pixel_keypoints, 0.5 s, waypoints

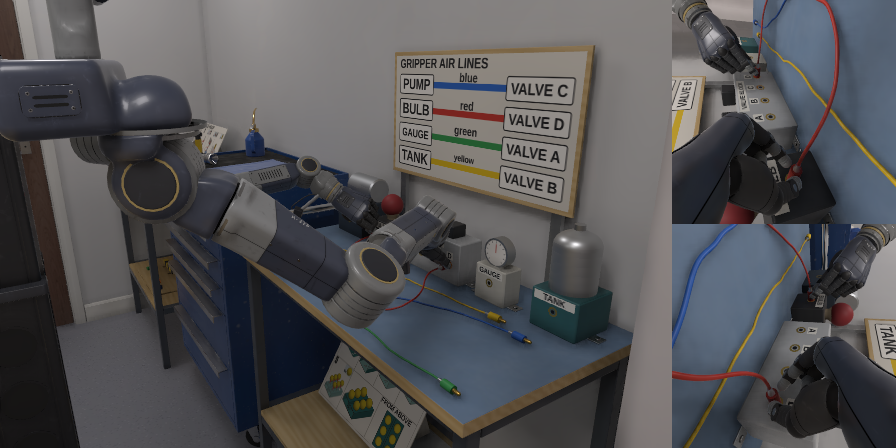R 237 86 1167, 62 55 57, -52 -26 82, 6, tips 16 33 124, 16 63 125, 7 45 63, -10 43 56, -22 42 51. L 100 18 1388, 63 56 54, -50 -25 83, 5, tips 18 -33 124, 16 -62 126, 7 -45 63, -10 -43 56, -22 -42 51. Base. Camera 495, -2 -95 -30

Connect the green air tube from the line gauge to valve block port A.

R552485462592541440585533452t500491500i499505500m500498507r500498506l501497509 L497450459516487475526490473t498508500i499494499m500503507r500502508l500501507 B500500500
